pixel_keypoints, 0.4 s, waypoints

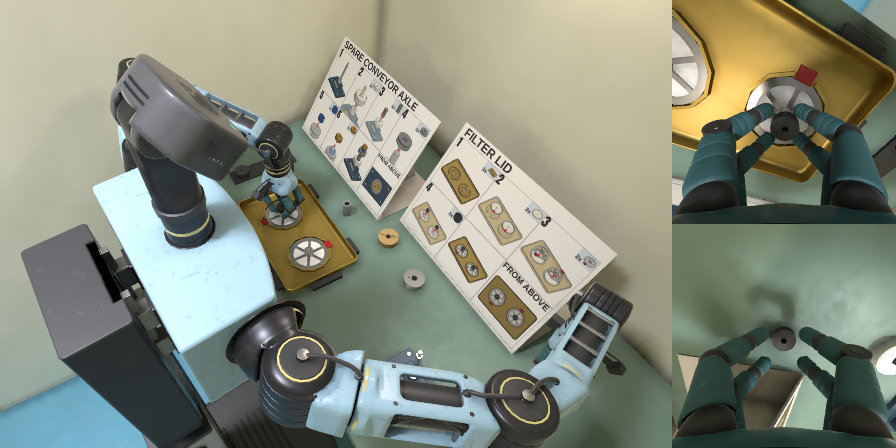R 441 277 966, 0 62 79, -75 52 -41, 31, tips 19 -23 131, 19 23 131, -19 23 131, -19 -23 131. L -136 -45 1226, 0 62 78, -81 -45 36, 20, tips 18 18 131, 19 -18 131, -19 -18 131, -19 18 131. Base. Camera 967, 0 -62 -78

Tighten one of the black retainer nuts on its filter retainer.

R739664500723691500709715500t500499500i500500500m500500500r500500499 L441423500441469498451477502t500495500i500505500m500505500r500495500
